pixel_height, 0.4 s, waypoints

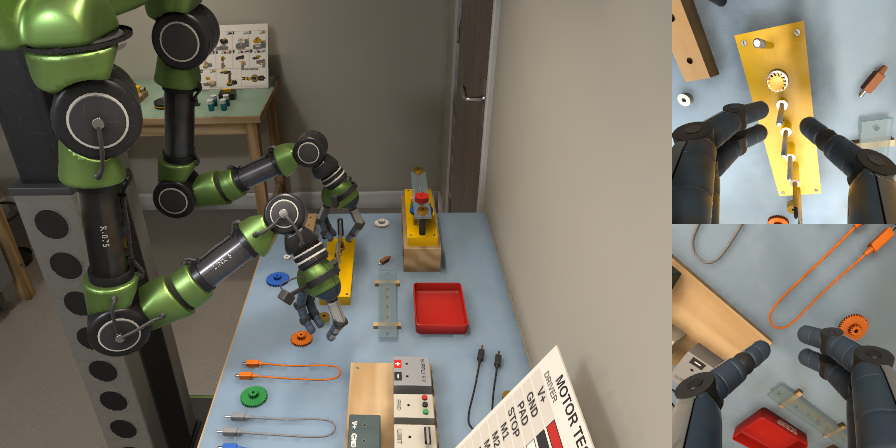R -64 735 849, 0 100 -1, -72 1 70, 24, tips 0 -21 146, 12 20 146, -12 20 146. L -30 766 1229, -5 100 3, 94 5 -33, 27, tips 0 23 145, 12 -22 147, -12 -22 147. Base. Camera 851, -3 51 86, 100 5 0

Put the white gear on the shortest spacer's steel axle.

R322327116500500500501t500500500i500500500m500501500 L349209132498514499501t500500500i500500500m500500500 B500500500
